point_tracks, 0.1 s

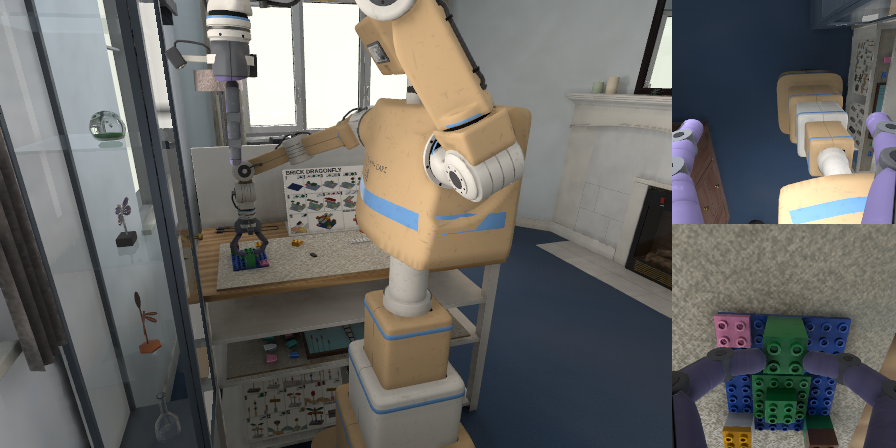R -307 113 1363, -1 93 36, -95 10 -28, 26, tips 0 -21 129, 0 21 130. L -155 -119 590, -4 94 34, -24 -34 91, 126, tips 0 75 146, 0 -74 147. Base. Camera 641, -1 -94 -35
0: (246.7, 223.3, 1.320)
1: (255.7, 253.8, 1.369)
2: (242.7, 255.4, 1.356)
3: (0.000, -0.021, 0.129)
4: (0.000, 0.021, 0.130)
10: (230.1, 62.1, 0.549)
11: (234.6, 139.4, 0.656)
12: (234.7, 154.5, 0.523)
13: (0.000, 0.075, 0.146)
14: (0.000, -0.074, 0.147)
base: (0.000, 0.000, 0.000)

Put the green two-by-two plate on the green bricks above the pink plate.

0: (246.8, 223.3, 1.321)
1: (255.7, 253.8, 1.370)
2: (242.8, 255.4, 1.357)
3: (0.000, -0.023, 0.128)
4: (0.000, 0.022, 0.129)
10: (230.2, 61.7, 0.549)
11: (234.6, 139.1, 0.656)
12: (234.7, 154.1, 0.524)
